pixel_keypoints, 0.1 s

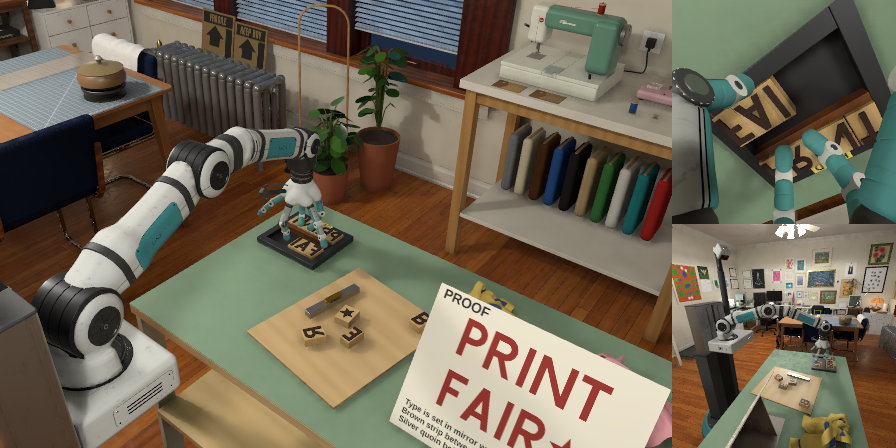R -96 8 1738, -5 84 54, 62 -40 68, 55, tips 0 -54 146, 112 -36 129, 15 21 147, -16 21 146, -111 -36 130. Base. Camera 1044, 1 -83 -56

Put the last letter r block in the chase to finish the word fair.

R466449485457518481473496489t500499500i500500500m500501501r500500500l499500499 B500500500
